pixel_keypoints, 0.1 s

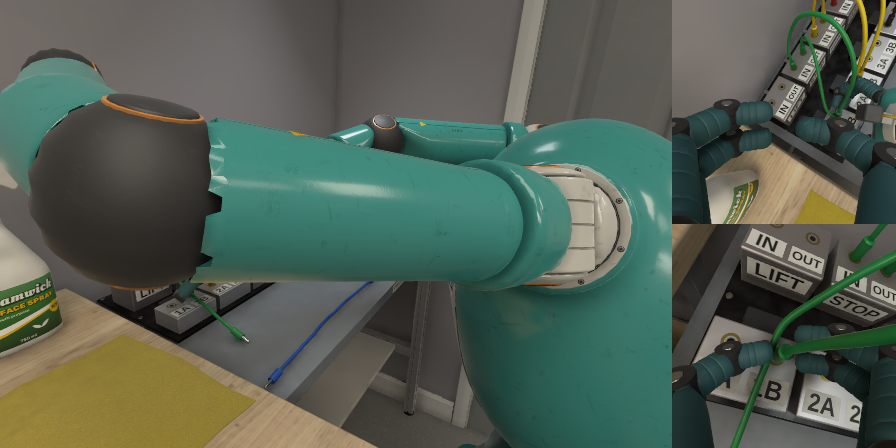R -280 113 708, -65 52 55, 22 -56 80, 15, tips 0 -17 130, 12 16 130, -12 16 131. L -329 -42 594, -21 43 88, 95 28 9, 16, tips 0 17 130, 12 -16 131, -12 -16 131. Base. Camera 1262, 3 -94 -33

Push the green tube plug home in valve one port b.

R382542501347597504355580498t500500500i500500500m500500500 L267392500305465501279454500t500500500i500500500m500500500 B500500500
